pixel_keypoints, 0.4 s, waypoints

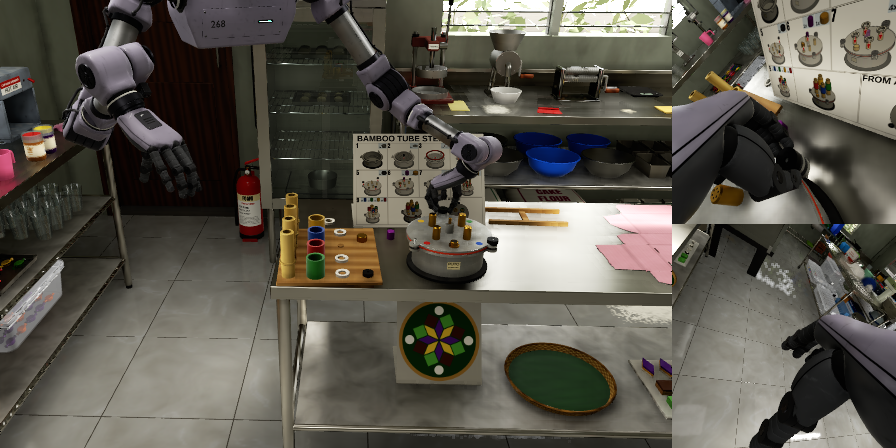R -309 -78 1083, 0 90 43, 89 19 -40, 96, tips 15 -12 123, 26 105 124, 5 106 125, -16 106 122, -40 102 103. L 314 -47 1715, 0 90 43, 90 19 -40, 23, tips 15 -28 124, 22 -66 125, 5 -65 125, -12 -43 56, -28 -40 51. Base. Camera 806, 0 -90 -43

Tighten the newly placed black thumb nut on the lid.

R325341500t500500500i500500500r500500500 L609417500614476499596472500t500501500i500499500m500499500r500500500l500500500 B500500500
